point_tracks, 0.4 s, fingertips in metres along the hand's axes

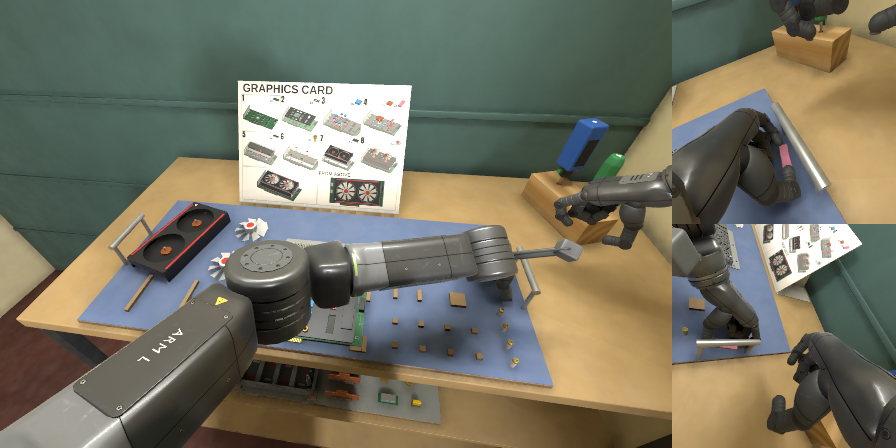R 437 20 544, 2 74 68, -66 -50 56, 29, tips 16 16 107, 16 77 108, 6 43 74, -10 40 66, -22 39 60. L 335 118 612, 41 74 53, -27 65 -71, 17, tips 18 -23 107, 17 -68 108, 7 -43 68, -10 -40 60, -21 -39 55. Base. Camera 515, -2 -74 -68
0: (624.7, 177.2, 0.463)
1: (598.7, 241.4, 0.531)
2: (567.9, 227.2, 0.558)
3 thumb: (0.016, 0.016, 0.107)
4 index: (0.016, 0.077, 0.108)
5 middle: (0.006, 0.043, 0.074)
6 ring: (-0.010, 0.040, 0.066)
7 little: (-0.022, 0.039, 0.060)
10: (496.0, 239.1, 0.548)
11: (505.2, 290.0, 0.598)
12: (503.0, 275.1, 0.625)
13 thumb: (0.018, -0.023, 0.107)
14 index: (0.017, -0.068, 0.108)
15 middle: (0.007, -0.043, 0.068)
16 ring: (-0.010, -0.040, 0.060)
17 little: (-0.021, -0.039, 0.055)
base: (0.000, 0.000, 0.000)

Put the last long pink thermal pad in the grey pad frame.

0: (624.3, 177.0, 0.464)
1: (598.5, 241.3, 0.531)
2: (567.5, 227.0, 0.558)
3 thumb: (0.015, 0.017, 0.107)
7 little: (-0.021, 0.039, 0.060)
10: (497.4, 235.0, 0.542)
11: (506.5, 286.0, 0.594)
12: (504.4, 272.4, 0.618)
13 thumb: (0.017, -0.024, 0.106)
14 index: (0.018, -0.064, 0.106)
15 middle: (0.007, -0.044, 0.065)
16 ring: (-0.010, -0.041, 0.058)
17 little: (-0.021, -0.040, 0.053)
